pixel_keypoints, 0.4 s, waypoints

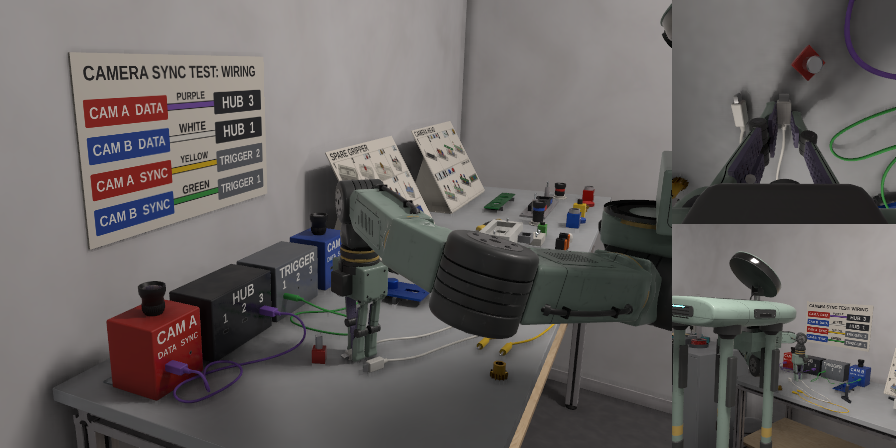R 38 202 1028, 0 97 25, -58 -20 79, 17. Base. Camera 1330, 0 -97 -25

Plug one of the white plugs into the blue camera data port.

R523575499527681503517671496
